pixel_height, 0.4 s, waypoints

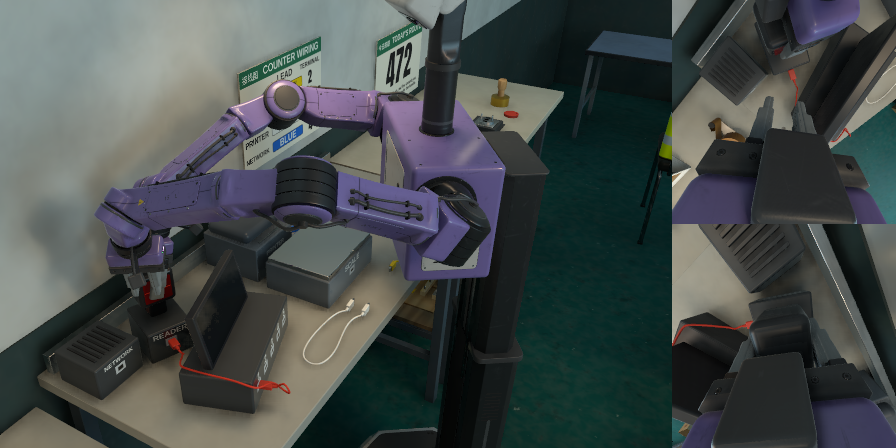R -387 834 1117, -17 98 -12, -59 0 81, 65. L -355 753 1002, -3 95 30, 99 0 10, 30. Base. Camera 992, 1 52 85, 100 -1 0

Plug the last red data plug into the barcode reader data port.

R146286156501472500525 L146285239 B500500500
